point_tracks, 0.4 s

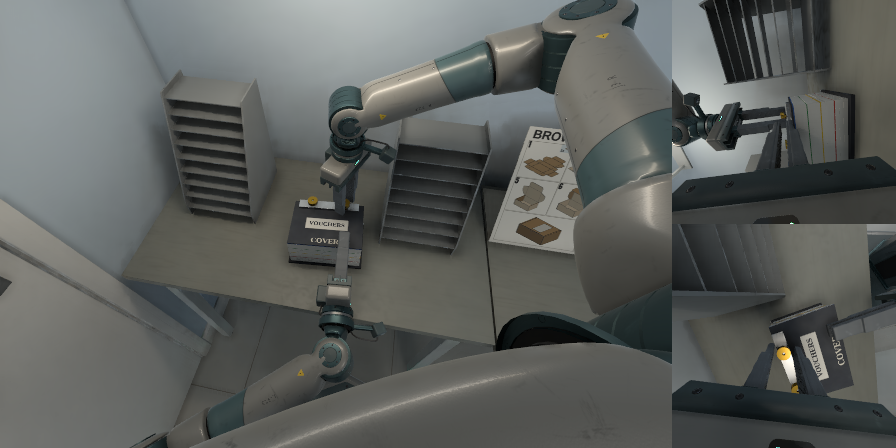R 22 -52 758, 0 56 83, -55 69 -46, 35. L 19 35 709, 9 -83 55, 0 55 83, 10. Base. Camera 718, 0 -56 -83
0: (345.4, 167.6, 0.658)
1: (349.9, 194.8, 0.770)
2: (337.8, 209.5, 0.745)
10: (338.7, 287.5, 0.643)
11: (343.1, 241.6, 0.721)
12: (343.3, 234.9, 0.696)
base: (0.000, 0.000, 0.000)

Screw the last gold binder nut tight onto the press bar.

0: (345.5, 167.0, 0.658)
1: (339.6, 193.6, 0.772)
2: (348.5, 210.0, 0.743)
10: (338.6, 288.3, 0.645)
11: (343.0, 242.9, 0.725)
12: (343.3, 235.9, 0.699)
